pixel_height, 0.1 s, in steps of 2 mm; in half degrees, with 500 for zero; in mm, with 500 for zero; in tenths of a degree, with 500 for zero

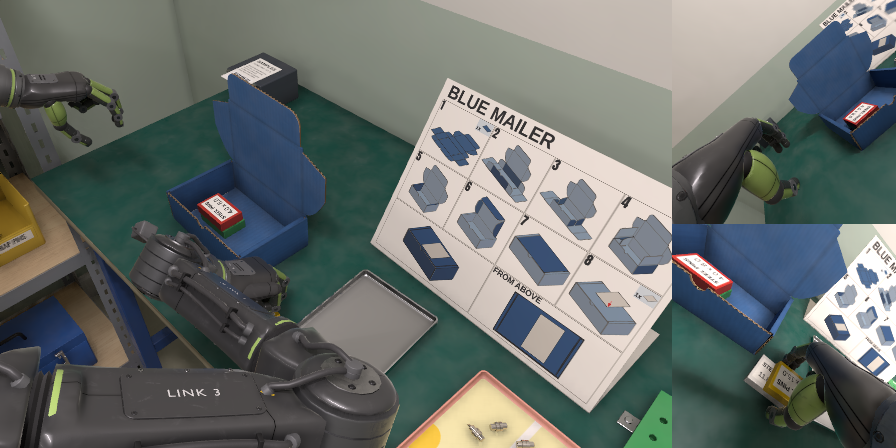R -130 689 538, 3 100 2, 74 -4 67, 59, tips 15 10 124, 24 84 125, 6 84 125, -10 41 63, -22 40 56. L -408 555 827, 31 93 20, -79 37 -49, 46, tips 15 -16 124, 24 -77 125, 6 -77 125, -10 -40 66, -21 -39 59. Base. Camera 1506, 0 69 73, 100 0 0

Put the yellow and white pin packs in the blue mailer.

R250304415500500500499t500499500i500500500m500500500r500500501l500500501 L100128476500500500499t501499501i500500499r500500500l500499500 B500500500
